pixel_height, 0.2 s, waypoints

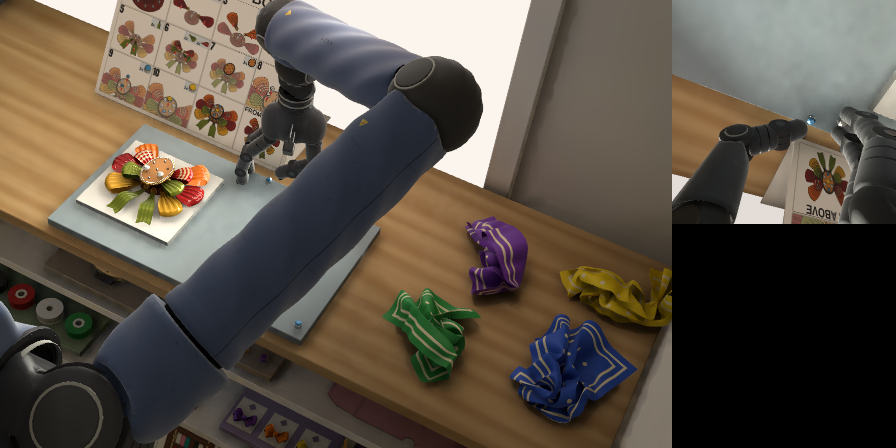R 30 1377 1392, 0 100 0, -99 0 16, 42, tips 0 16 158, 15 83 177, -15 78 178. Camera 1416, 6 73 68, 100 -8 0

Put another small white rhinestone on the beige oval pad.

R289177039500500500497t500500500i500493502m500500500
